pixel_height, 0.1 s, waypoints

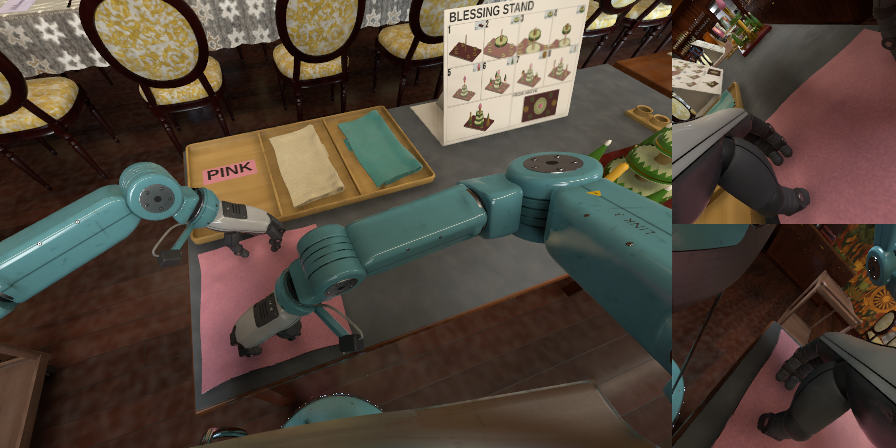R -104 492 110, -1 100 0, -96 -1 -29, 42, tips 15 17 124, 21 74 125, 4 74 126. L -154 492 285, 0 100 0, -95 0 -32, 42, tips 15 -18 124, 21 -75 125, 4 -75 125. Base. Head -8 55. Camera 509, 0 82 57, 100 0 0

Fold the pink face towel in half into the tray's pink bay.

R273340013500500499484t500501500i500495500m500494500 L258248014500500500482t500495500i500505500m500505500 B500500500 E503500
